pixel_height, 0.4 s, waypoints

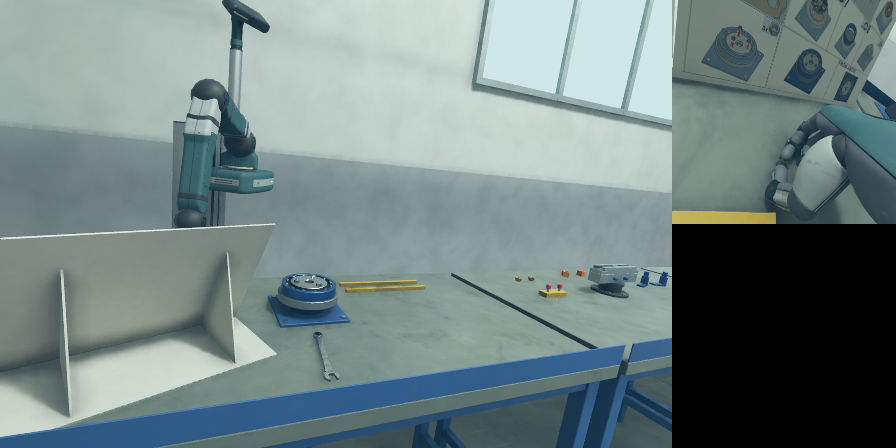R -355 408 820, 7 100 -1, -11 0 -99, 2, tips 18 34 106, 19 57 108, 6 43 68. Base. Camera 404, 2 18 98, 100 -10 0

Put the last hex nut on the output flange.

R181302016500500500498t500503498i500495497m500500496 B500500500
